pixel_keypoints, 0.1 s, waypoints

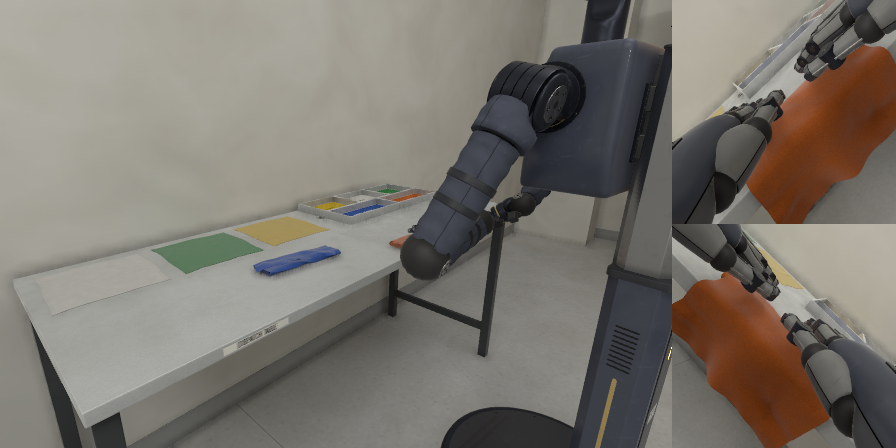R 408 61 1234, -35 84 41, -86 -46 23, 30, tips 57 103 75, 26 143 97, 5 153 102, -17 145 98, -40 123 85. L 301 87 1143, -17 79 59, 40 60 -69, 29, tips 55 -104 74, 26 -141 100, 4 -154 102, -17 -142 101, -40 -123 85. Base. Camera 1211, 0 -96 -29

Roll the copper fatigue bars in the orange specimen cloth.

R640487504626537506615529503t499501500i500501500m500500500r500500500l500501499 L610503504600555509592541502t500500500i500497496m500501500r500497496l500500500 B501500500
